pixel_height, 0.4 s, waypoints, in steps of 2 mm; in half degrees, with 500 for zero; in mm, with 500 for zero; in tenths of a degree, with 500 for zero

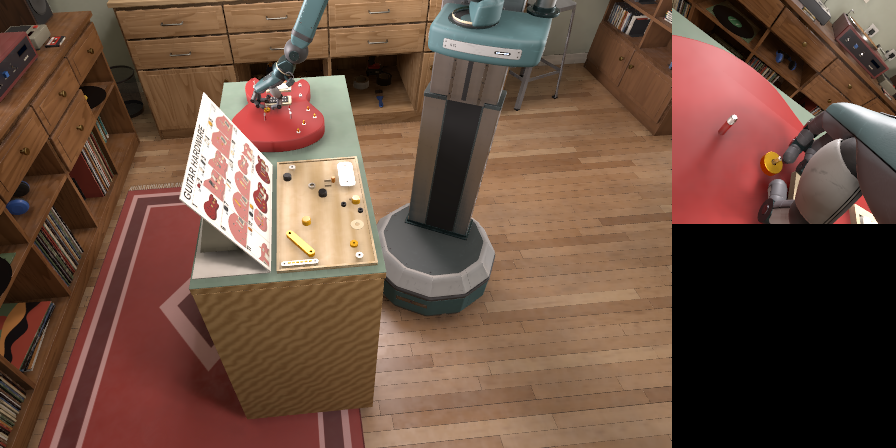R -253 827 1353, 0 100 1, -99 0 13, 12, tips 17 28 106, 18 66 108, 6 44 74. Base. Camera 1728, -2 72 69, 100 2 0

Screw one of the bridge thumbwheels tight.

R267110451508487500499t500500500i500499500m500500499
